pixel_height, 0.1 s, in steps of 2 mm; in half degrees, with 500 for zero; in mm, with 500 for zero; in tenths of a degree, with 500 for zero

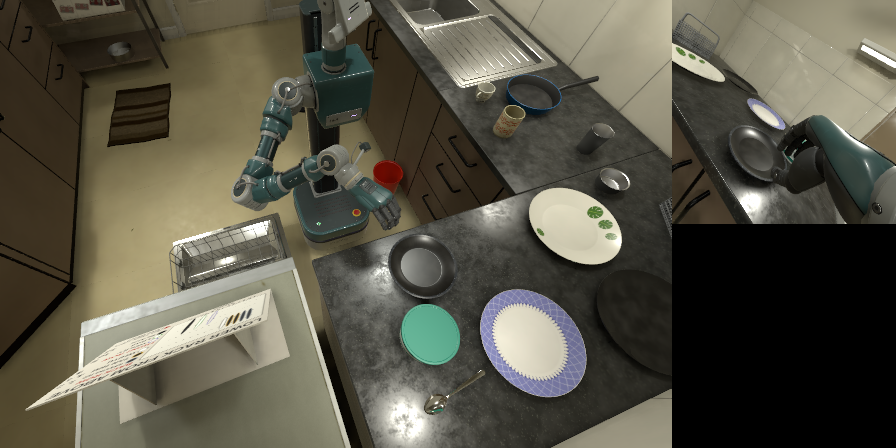R 153 746 428, 40 85 -34, 65 -52 -56, 25, tips 15 27 124, 21 67 125, 4 67 125, -13 68 121, -28 70 109. Base. Camera 1729, 1 88 48, 100 -1 0

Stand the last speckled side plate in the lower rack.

R388220486499500499500t500500500m500500500r499500500l500499500
